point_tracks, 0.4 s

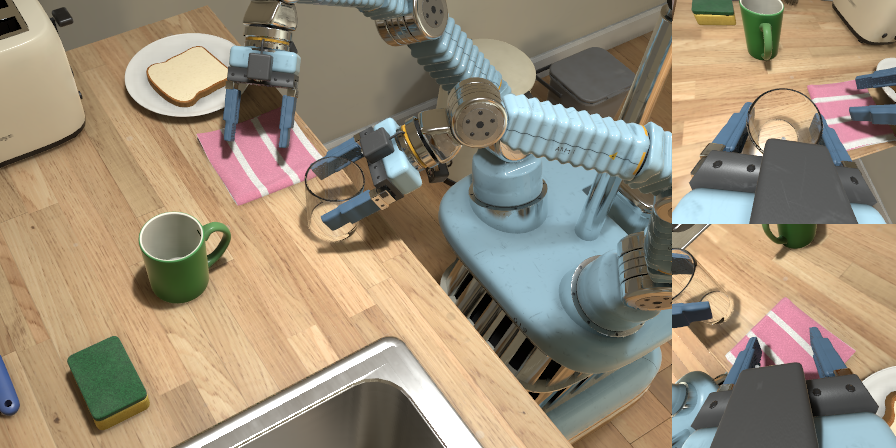R -114 -127 1204, -12 99 12, -99 -13 8, 69. L -11 -41 1116, -84 45 31, -18 -76 62, 82. Camera 1813, 3 -63 -77
0: (265.3, 51.3, 1.190)
1: (286.5, 139.0, 1.200)
2: (226.0, 131.5, 1.207)
10: (404.7, 150.2, 1.079)
11: (320.5, 165.1, 1.148)
12: (333.8, 221.6, 1.085)

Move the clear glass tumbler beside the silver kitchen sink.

0: (265.4, 51.2, 1.189)
1: (286.6, 139.0, 1.200)
2: (226.0, 131.5, 1.207)
10: (429.5, 159.3, 1.042)
11: (341.3, 183.3, 1.101)
12: (359.0, 232.9, 1.049)
